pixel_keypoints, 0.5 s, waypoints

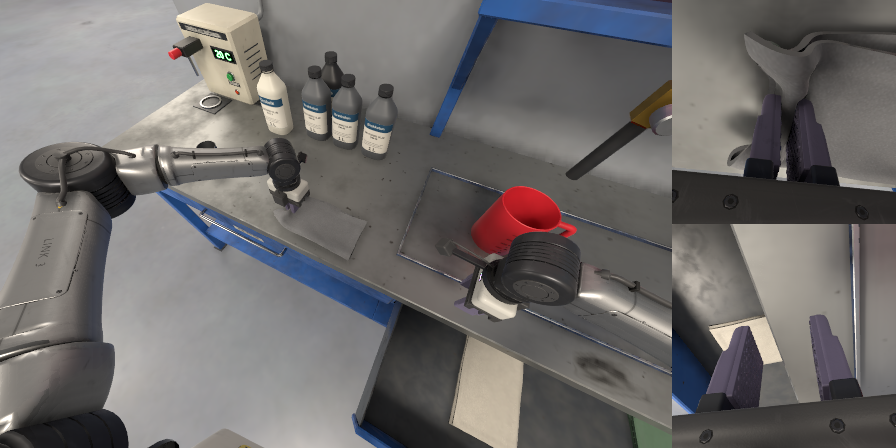R 268 145 449, -2 50 87, 51 -74 44, 38. L -125 -56 655, -1 51 86, 88 42 -23, 9. Base. Head 20 59. Camera 1440, 0 -51 -86

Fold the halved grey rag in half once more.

R673581499 L472421379473466409466460401 B500500500
